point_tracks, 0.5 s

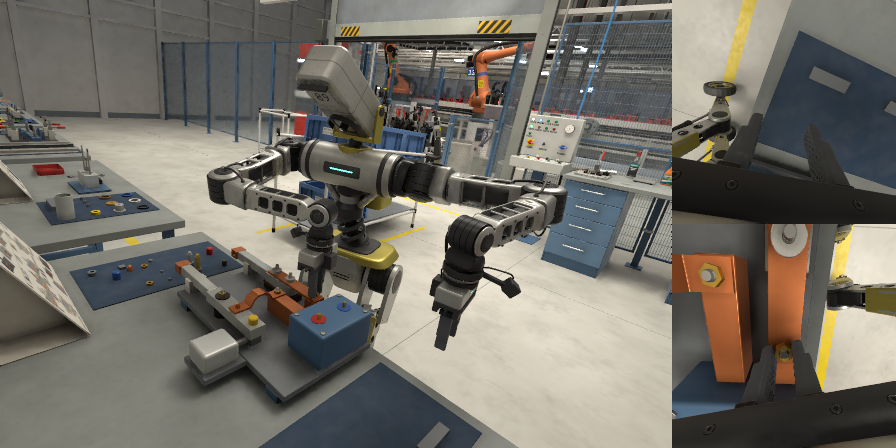R -53 169 941, -10 94 34, 49 -25 84, 18. L 212 215 710, -10 93 34, -58 23 -79, 45. Base. Camera 588, 10 -93 -34
0: (318.2, 246.3, 0.900)
1: (310.1, 292.4, 0.925)
2: (318.1, 286.4, 0.956)
10: (458.7, 279.8, 0.669)
11: (439.1, 343.0, 0.684)
12: (450.7, 327.2, 0.736)
base: (0.000, 0.000, 0.000)

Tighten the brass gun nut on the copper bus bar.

0: (318.3, 246.4, 0.900)
1: (308.0, 288.5, 0.942)
2: (320.3, 290.4, 0.939)
10: (458.7, 279.9, 0.669)
11: (439.1, 343.0, 0.685)
12: (450.7, 327.2, 0.736)
